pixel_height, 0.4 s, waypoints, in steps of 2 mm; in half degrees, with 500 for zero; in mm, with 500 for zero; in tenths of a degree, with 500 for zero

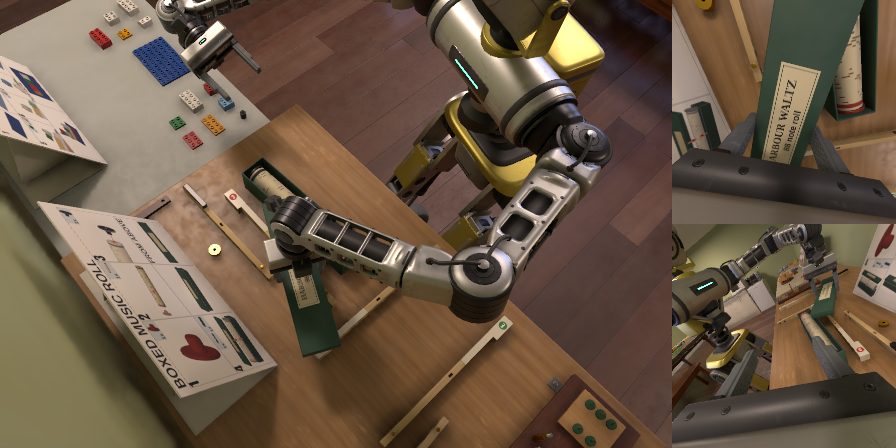R -172 820 753, 71 20 -67, -70 25 -66, 76. L -39 915 370, 0 100 0, 96 0 29, 71. Base. Camera 1805, 3 89 46, 100 -3 0

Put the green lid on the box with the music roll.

R239080492500500500500 L272219446499444500490 B500500500
